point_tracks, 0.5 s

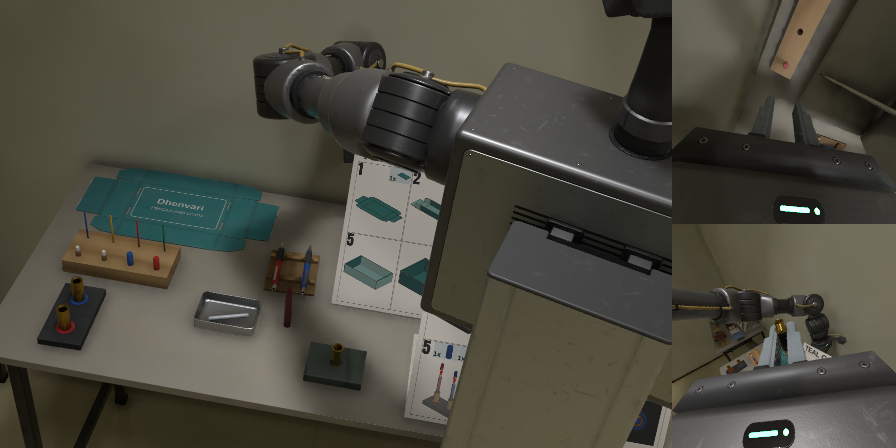R 200 -162 1367, -71 -50 49, 69 -41 59, 10. L 60 -71 1797, 2 74 67, 8 67 -74, 26. Base. Camera 1950, 9 -76 -65
0: (533.1, 152.2, 1.308)
1: (461.6, 119.0, 1.358)
2: (473.6, 112.2, 1.376)
10: (365.4, 138.4, 1.717)
11: (366.3, 194.5, 1.780)
12: (364.0, 179.6, 1.814)
base: (0.000, 0.000, 0.000)

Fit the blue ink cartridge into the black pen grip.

0: (533.1, 152.2, 1.308)
1: (462.4, 118.6, 1.359)
2: (473.0, 112.6, 1.375)
10: (391.8, 142.5, 1.714)
11: (391.7, 198.6, 1.778)
12: (388.9, 183.6, 1.812)
